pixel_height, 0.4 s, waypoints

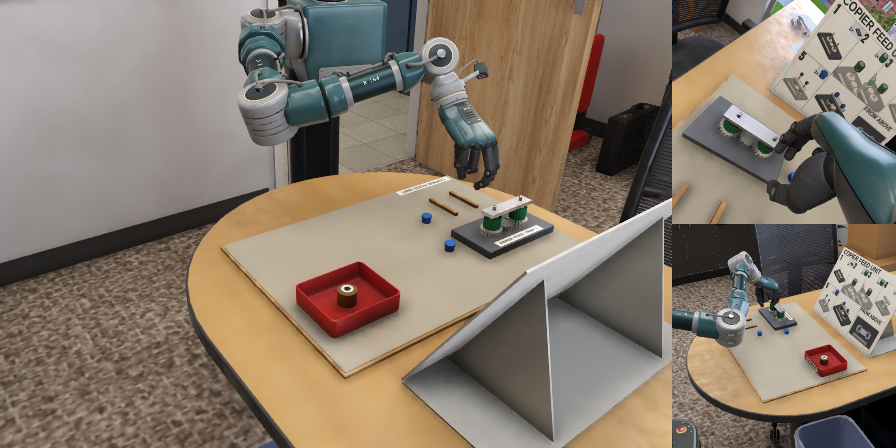R 260 447 973, 1 100 0, 56 0 -83, 32, tips 15 23 124, 24 71 125, 7 70 125, -10 40 66, -22 39 59. Base. Camera 566, 1 49 87, 100 -1 0

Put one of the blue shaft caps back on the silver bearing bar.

R429188081500499501501t500500500i500500500m500499500r500500500l500500500 B500500500
